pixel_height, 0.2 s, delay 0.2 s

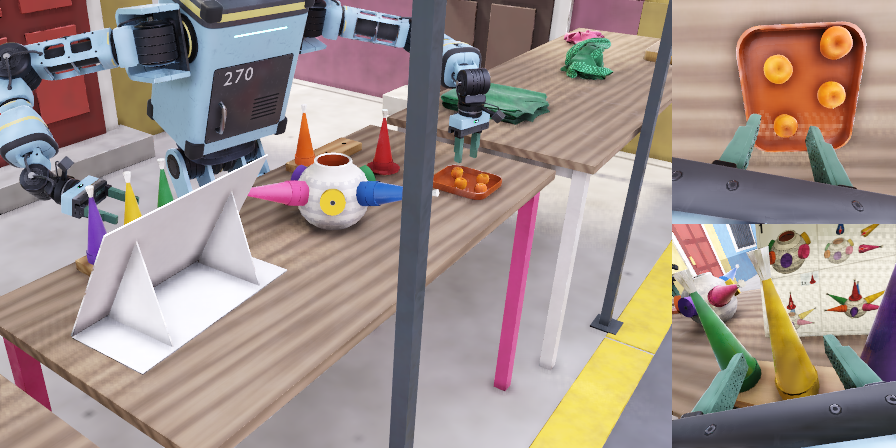R -476 694 1401, 95 20 -25, -25 2 -97, 84. L 362 718 1792, 0 100 1, -79 1 -61, 50. Base. Camera 797, 0 46 89, 100 0 0

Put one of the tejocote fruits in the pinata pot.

R122208103500500500500 L464155076500500500492 B500500500
